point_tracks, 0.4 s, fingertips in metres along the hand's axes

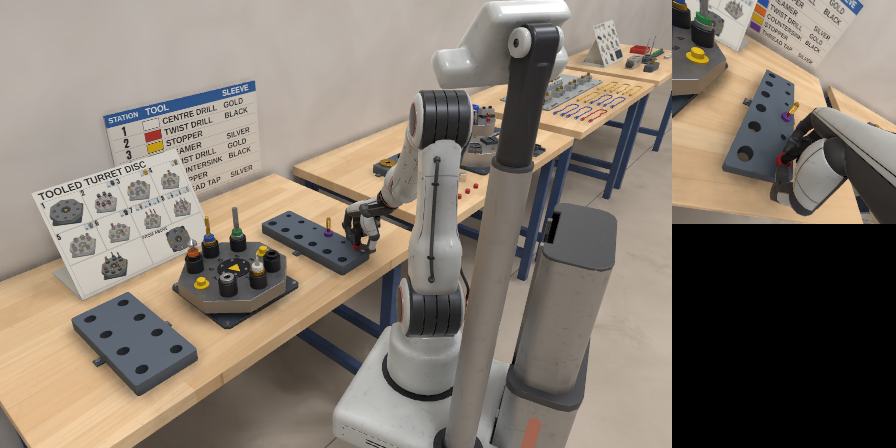R 67 73 1524, -6 89 46, -55 -41 73, 7, tips 24 46 153, 25 88 155, 9 61 94, -14 58 83, -30 57 76. Base. Camera 855, 1 -87 -50
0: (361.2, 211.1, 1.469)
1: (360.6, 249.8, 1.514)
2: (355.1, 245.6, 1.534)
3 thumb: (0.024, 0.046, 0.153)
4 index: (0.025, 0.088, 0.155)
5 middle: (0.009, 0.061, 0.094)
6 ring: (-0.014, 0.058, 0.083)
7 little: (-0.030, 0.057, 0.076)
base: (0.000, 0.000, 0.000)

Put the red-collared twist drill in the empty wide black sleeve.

0: (359.0, 197.5, 1.443)
1: (357.7, 236.7, 1.491)
2: (353.7, 233.7, 1.506)
3 thumb: (0.027, 0.066, 0.144)
4 index: (0.029, 0.068, 0.145)
5 middle: (0.009, 0.062, 0.090)
6 ring: (-0.015, 0.060, 0.080)
7 little: (-0.030, 0.059, 0.073)
